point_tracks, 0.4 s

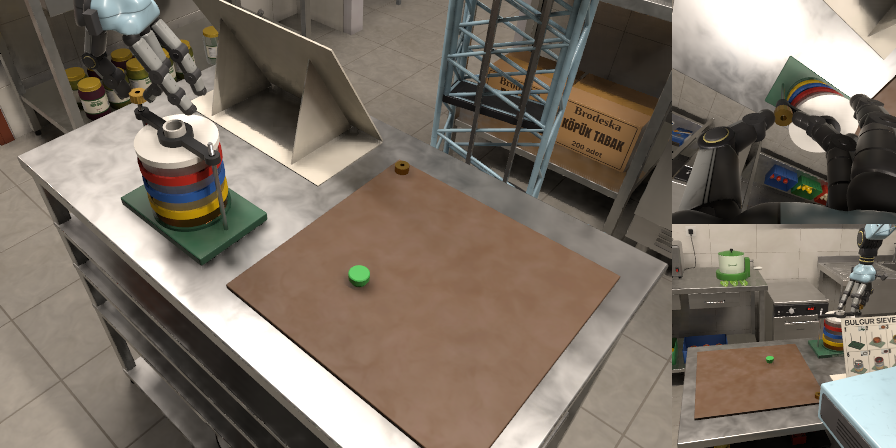R -323 -220 945, 1 72 69, 97 15 -17, 22, tips 0 -24 175, 30 94 176, 0 21 178, -30 103 174. Base. Camera 718, -1 -72 -69
0: (115.0, 15.0, 0.862)
1: (123.4, 85.3, 0.949)
2: (147.0, 88.2, 0.942)
3: (0.000, -0.024, 0.175)
4: (0.030, 0.094, 0.176)
5: (0.000, 0.021, 0.178)
6: (-0.030, 0.103, 0.174)
base: (0.000, 0.000, 0.000)

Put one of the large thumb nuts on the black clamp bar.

0: (115.1, 16.5, 0.863)
1: (127.8, 87.0, 0.949)
2: (143.0, 88.9, 0.944)
3: (0.000, -0.017, 0.173)
4: (0.030, 0.095, 0.176)
5: (0.000, 0.009, 0.174)
6: (-0.030, 0.108, 0.170)
